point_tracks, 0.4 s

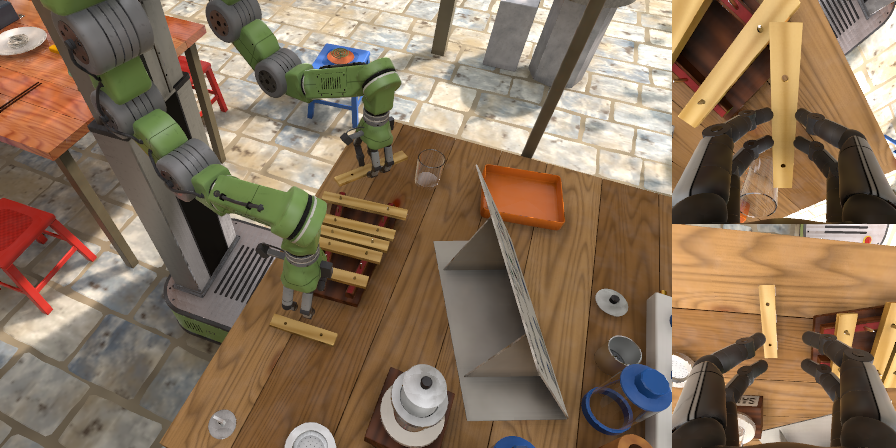R -57 143 886, 0 61 79, 31 -75 58, 40, tips 18 -28 147, 18 28 147, -18 28 147, -18 -28 147. L 92 -150 1137, 1 62 79, -47 -70 55, 23, tips 19 19 146, 18 -20 146, -18 -19 146, -18 20 146. Base. Camera 895, 0 -62 -79
0: (302.7, 261.9, 0.791)
1: (301.0, 307.5, 0.869)
2: (311.4, 282.0, 0.904)
3: (0.018, -0.028, 0.147)
4: (0.018, 0.028, 0.147)
5: (-0.018, 0.028, 0.147)
6: (-0.018, -0.028, 0.147)
10: (374.1, 127.8, 1.043)
11: (366.8, 159.3, 1.149)
12: (375.4, 169.8, 1.125)
13: (0.019, 0.019, 0.146)
14: (0.018, -0.020, 0.146)
15: (-0.018, -0.019, 0.146)
16: (-0.018, 0.020, 0.146)
base: (0.000, 0.000, 0.000)

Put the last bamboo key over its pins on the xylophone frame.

0: (295.0, 290.4, 0.814)
1: (293.6, 332.5, 0.891)
2: (304.4, 306.8, 0.926)
4: (0.018, 0.029, 0.147)
10: (364.8, 150.1, 0.995)
11: (362.5, 182.5, 1.098)
12: (362.0, 191.0, 1.081)
13: (0.019, 0.009, 0.143)
14: (0.018, -0.005, 0.141)
15: (-0.018, -0.004, 0.141)
16: (-0.018, 0.006, 0.141)
